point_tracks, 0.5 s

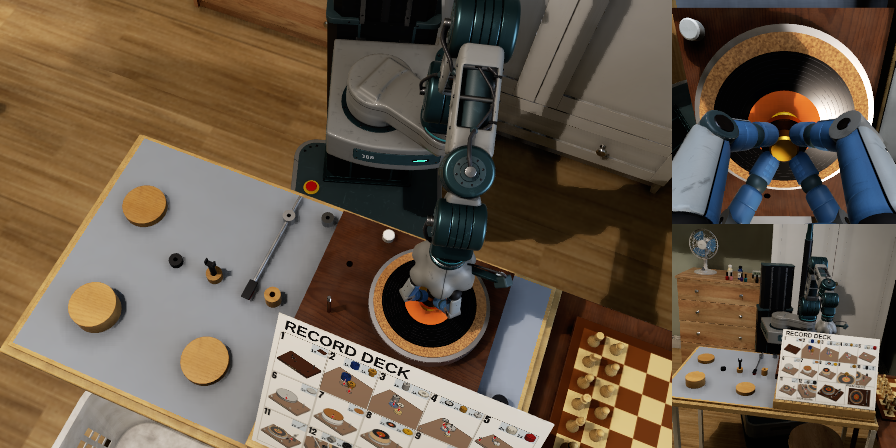R 173 118 1218, -1 45 89, -92 34 -18, 22, tips 0 -20 155, 20 0 156, 0 20 156, -20 0 156. Base. Camera 2053, 1 -45 -89
0: (443.1, 262.6, 1.111)
1: (443.4, 285.3, 1.222)
2: (422.3, 293.8, 1.214)
3: (0.000, -0.020, 0.155)
4: (0.020, 0.000, 0.156)
5: (0.000, 0.020, 0.156)
6: (-0.020, 0.000, 0.156)
base: (0.000, 0.000, 0.000)

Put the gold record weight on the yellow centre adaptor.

0: (442.7, 265.0, 1.117)
1: (439.3, 289.0, 1.226)
2: (425.8, 294.3, 1.222)
3: (0.000, -0.008, 0.149)
4: (-0.002, 0.000, 0.144)
5: (0.000, -0.001, 0.144)
6: (0.002, 0.000, 0.144)
